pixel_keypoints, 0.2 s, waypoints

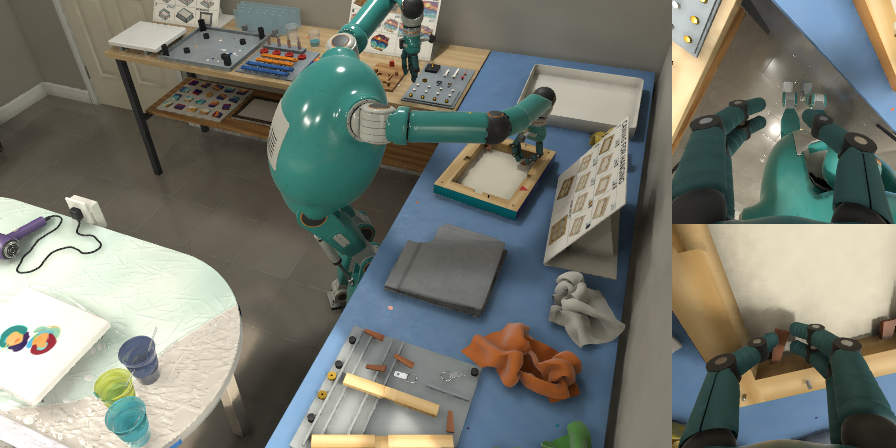R 642 -225 1975, -3 72 69, -74 -48 47, 12, tips 0 -15 145, 12 14 147, -12 14 147. L 261 -522 2012, 7 74 67, 20 65 -73, 40, tips 0 29 146, 12 -28 147, -12 -28 147. Base. Camera 2027, -7 -74 -67

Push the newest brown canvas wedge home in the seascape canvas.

R691357500689405497678398501t500500500i500500500m500500500 L574226500576282498571268502t500500500i500500500m500500500 B500500500
